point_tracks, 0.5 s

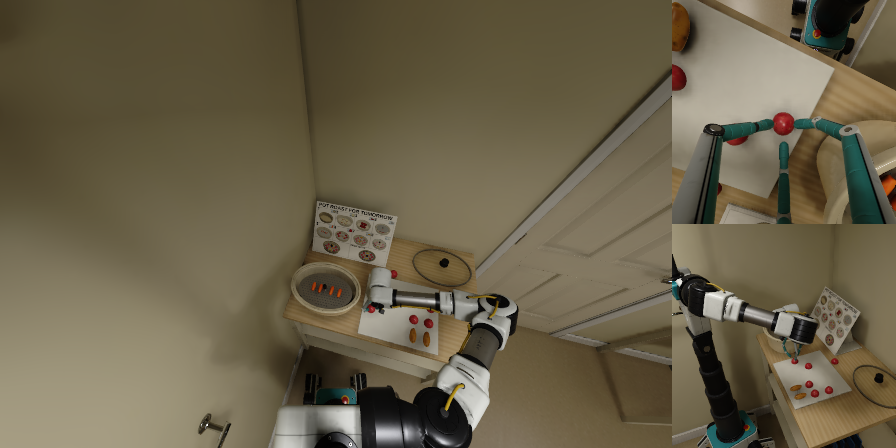R 169 386 1140, 0 61 79, -93 -28 22, 35, tips 0 -24 199, 20 12 199, -21 12 199. Base. Camera 1195, 0 -61 -79
0: (373.9, 295.4, 1.045)
1: (376.4, 306.9, 1.134)
2: (365.2, 302.8, 1.146)
3: (0.000, -0.024, 0.199)
4: (0.020, 0.012, 0.199)
5: (-0.021, 0.012, 0.199)
base: (0.000, 0.000, 0.000)

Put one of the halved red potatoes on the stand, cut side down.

0: (373.5, 297.5, 1.069)
1: (378.5, 309.6, 1.155)
2: (362.5, 303.7, 1.172)
3: (0.000, -0.036, 0.199)
4: (0.031, 0.018, 0.199)
5: (-0.032, 0.018, 0.199)
